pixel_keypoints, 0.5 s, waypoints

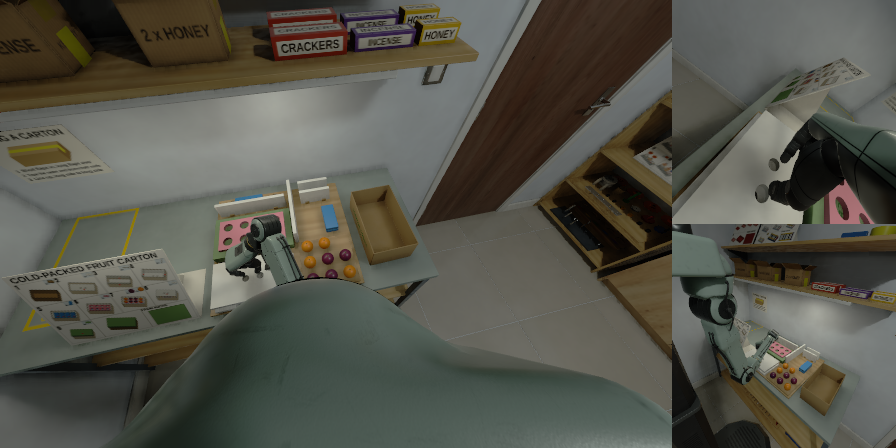R -317 174 817, 0 54 84, -97 19 -12, 18, tips 20 30 149, 20 82 150, 8 53 90, -13 49 79. Base. Head -12 57. Camera 871, 0 -54 -84

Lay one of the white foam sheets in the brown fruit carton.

R406558550t500500500i500500500m500500500r500500500 B500500500 E499500
